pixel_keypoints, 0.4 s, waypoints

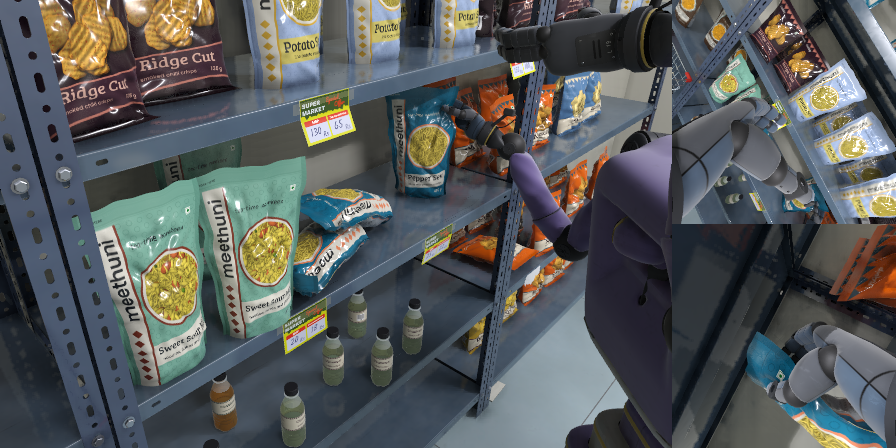R 280 -307 1391, -92 -24 -32, -14 -54 83, 27, tips 17 19 106, 26 61 106, 7 61 106. L 259 -243 666, -5 -44 90, 95 -31 -10, 83, tips 17 11 104, 26 -92 107, 7 -92 107. Camera 1547, -1 -89 -46

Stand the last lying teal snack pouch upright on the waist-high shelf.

R644342501610328495602315508t500488500i500511500m500511500 L751228500747186500666229500
